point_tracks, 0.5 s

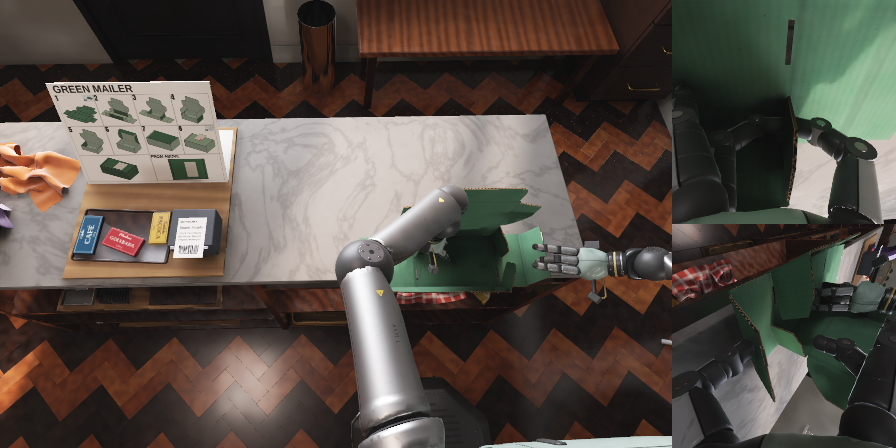R 535 107 1054, -80 7 59, -59 -29 -76, 56, tips 0 -38 134, 23 100 131, 0 36 136, -23 100 131. L 226 74 1139, -8 35 93, -100 -2 -8, 0, tips 0 12 128, 23 -90 139, 0 -4 129, -23 -86 142. Base. Camera 1940, 1 -40 -92
0: (594.3, 263.4, 0.983)
1: (542.8, 266.8, 1.083)
2: (537.0, 260.7, 1.025)
3: (0.000, -0.038, 0.134)
4: (0.023, 0.100, 0.131)
5: (0.000, 0.036, 0.136)
6: (-0.023, 0.100, 0.131)
10: (427.6, 235.9, 1.027)
11: (411.5, 249.2, 1.138)
12: (418.4, 249.4, 1.140)
13: (0.000, 0.012, 0.128)
14: (0.023, -0.090, 0.139)
15: (0.000, -0.004, 0.129)
16: (-0.023, -0.086, 0.142)
base: (0.000, 0.000, 0.000)

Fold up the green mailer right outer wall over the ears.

0: (553.8, 254.9, 0.981)
1: (507.9, 262.2, 1.080)
2: (499.2, 259.5, 1.034)
3: (0.000, -0.034, 0.137)
4: (0.023, 0.099, 0.132)
5: (0.000, 0.026, 0.133)
6: (-0.023, 0.099, 0.132)
10: (428.1, 238.7, 1.037)
11: (410.1, 251.8, 1.147)
12: (416.9, 252.0, 1.149)
13: (0.000, -0.004, 0.118)
14: (0.023, -0.084, 0.142)
15: (0.000, 0.021, 0.110)
16: (-0.023, -0.088, 0.140)
